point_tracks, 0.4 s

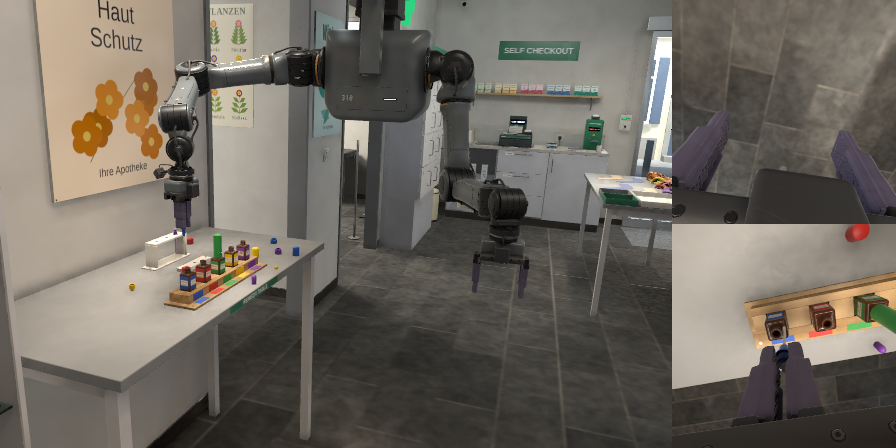R -425 -2 1510, -3 97 24, 35 -21 91, 10. L 385 155 1291, -3 97 24, -96 -10 27, 94. Base. Camera 1473, 3 -97 -24
0: (180.6, 179.5, 1.481)
1: (178.7, 223.3, 1.496)
2: (185.4, 221.0, 1.524)
10: (502.1, 239.5, 1.263)
11: (472.1, 285.0, 1.307)
12: (521.9, 291.3, 1.276)
base: (0.000, 0.000, 0.000)

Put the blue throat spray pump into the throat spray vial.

0: (184.0, 188.2, 1.465)
1: (183.2, 232.1, 1.485)
2: (187.6, 230.4, 1.503)
